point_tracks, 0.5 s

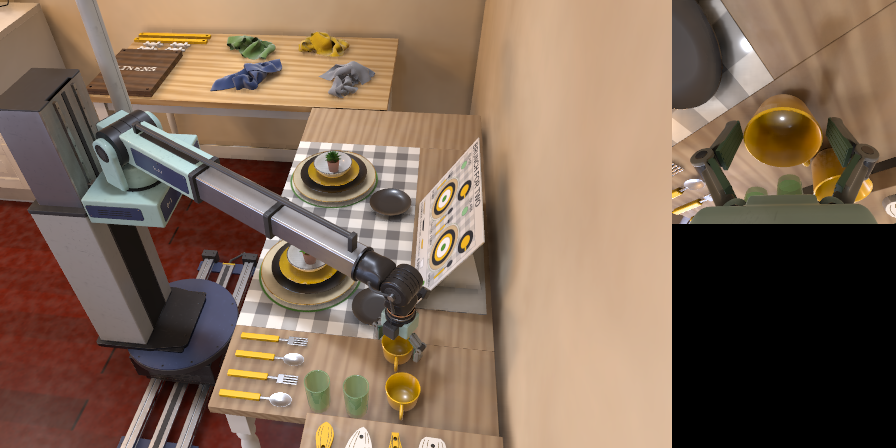R 151 296 1346, 4 73 68, 78 41 -48, 96. Camera 1181, -4 -73 -68
0: (399.2, 315.2, 1.264)
1: (377.9, 333.8, 1.374)
2: (417.9, 358.4, 1.318)

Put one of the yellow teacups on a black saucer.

0: (399.2, 314.2, 1.262)
1: (383.0, 336.1, 1.365)
2: (412.3, 354.1, 1.324)
